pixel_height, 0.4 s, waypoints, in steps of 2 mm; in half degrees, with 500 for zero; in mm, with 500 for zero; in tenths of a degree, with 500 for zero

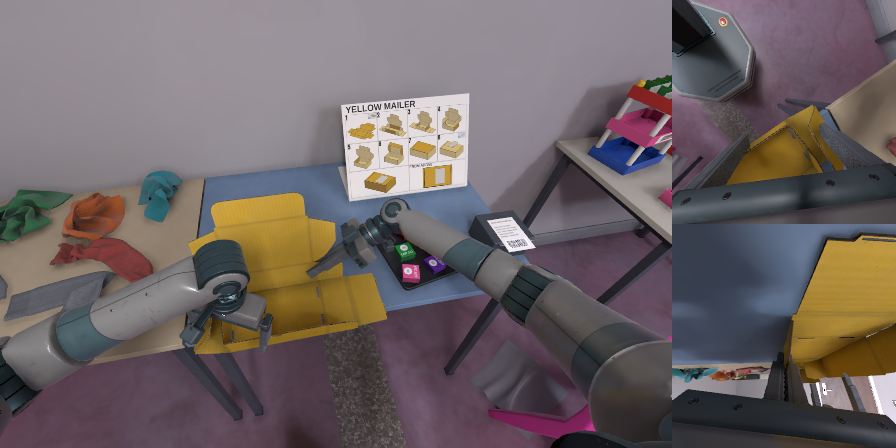R -61 691 486, -82 52 -26, 20 -17 -97, 2. L -218 657 297, -18 98 4, -96 -18 22, 128. Base. Camera 1514, 0 73 69, 100 0 0

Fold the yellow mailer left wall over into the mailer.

R312273407503500500498 L254325434506493527500 B500500500
